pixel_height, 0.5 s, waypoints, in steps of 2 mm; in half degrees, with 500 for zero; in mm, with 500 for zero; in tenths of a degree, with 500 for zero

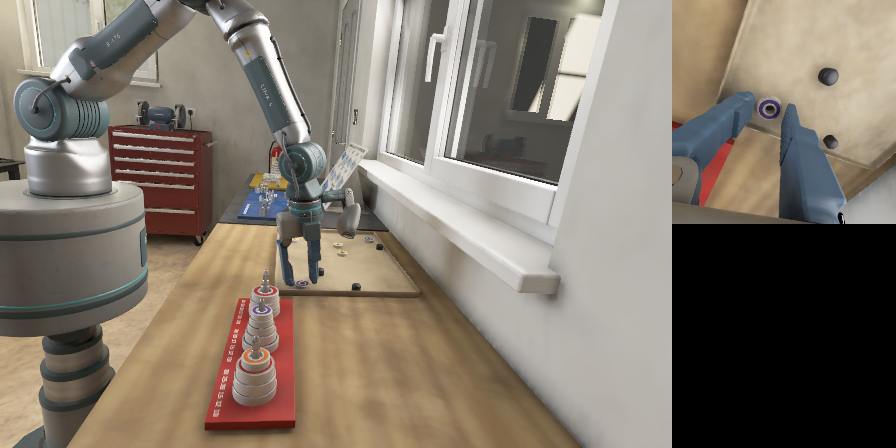R -26 328 727, 13 99 5, 93 -14 34, 37. Base. Camera 1156, 2 27 96, 100 -9 0

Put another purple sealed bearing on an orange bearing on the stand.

R309280408500498499500 B500500500
